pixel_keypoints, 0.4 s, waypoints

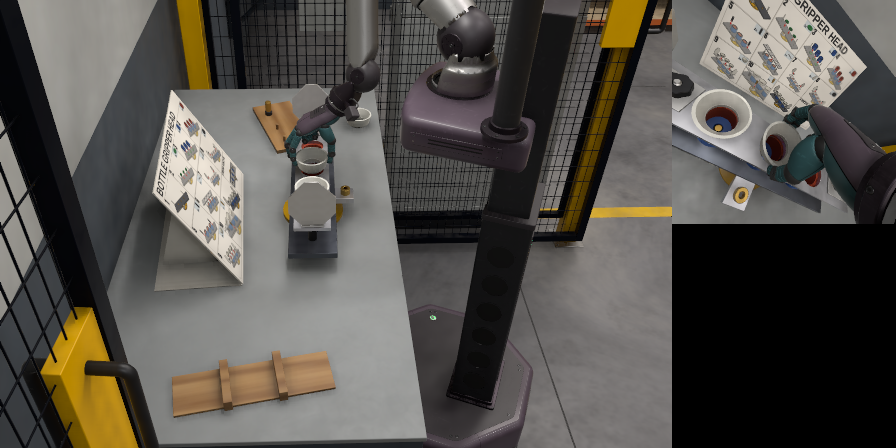R -55 -155 1566, 0 77 64, -100 1 -2, 65, tips 15 9 124, 24 88 125, 6 88 125, -10 43 56, -22 41 51. Base. Camera 1033, 0 -77 -63

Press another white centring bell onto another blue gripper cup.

R475337501491403501461403501t501522498i499489500m500488499r500500500l500500500 B499500500
